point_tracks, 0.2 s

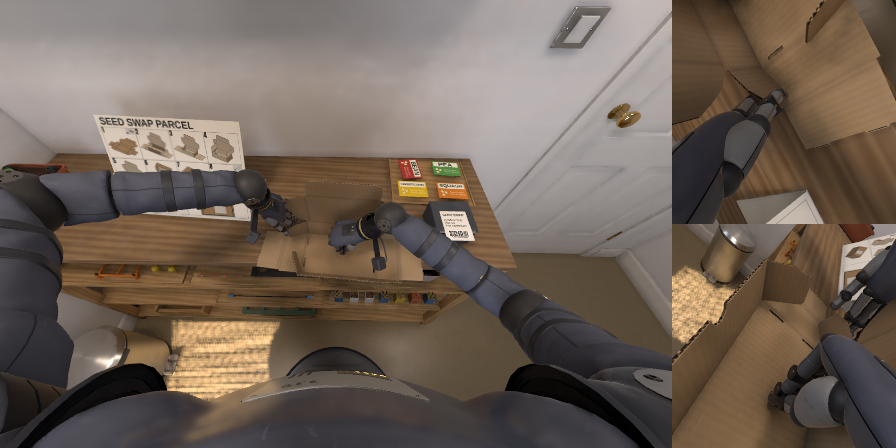R 19 79 707, 1 46 89, -99 -10 6, 0, tips 11 46 123, 21 43 123, 4 52 125, -13 51 122, -28 53 110. L -221 -8 704, -62 23 75, -78 -9 -62, 28, tips 55 -104 74, 27 -143 97, 4 -151 105, -18 -145 97, -40 -123 85. Base. Head 0 56. Camera 1466, 0 -56 -83
0: (342.1, 232.5, 0.600)
1: (344.7, 250.0, 0.706)
2: (338.0, 249.3, 0.707)
3: (0.011, 0.046, 0.123)
4: (0.021, 0.043, 0.123)
5: (0.004, 0.052, 0.125)
6: (-0.013, 0.051, 0.122)
7: (-0.028, 0.053, 0.110)
10: (278.6, 209.2, 0.615)
11: (252.6, 219.6, 0.690)
12: (268.3, 221.1, 0.719)
13: (0.055, -0.104, 0.074)
14: (0.027, -0.143, 0.097)
15: (0.004, -0.151, 0.105)
16: (-0.018, -0.145, 0.097)
17: (-0.040, -0.123, 0.085)
base: (0.000, 0.000, 0.000)
head: (0.001, 0.976)

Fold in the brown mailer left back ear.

0: (342.0, 235.0, 0.610)
1: (344.8, 252.5, 0.715)
2: (338.2, 251.8, 0.716)
3: (0.016, 0.058, 0.119)
4: (0.020, 0.042, 0.122)
5: (0.005, 0.046, 0.123)
10: (278.7, 212.7, 0.612)
11: (252.2, 221.3, 0.687)
12: (268.1, 222.1, 0.718)
14: (0.028, -0.144, 0.096)
15: (0.004, -0.154, 0.101)
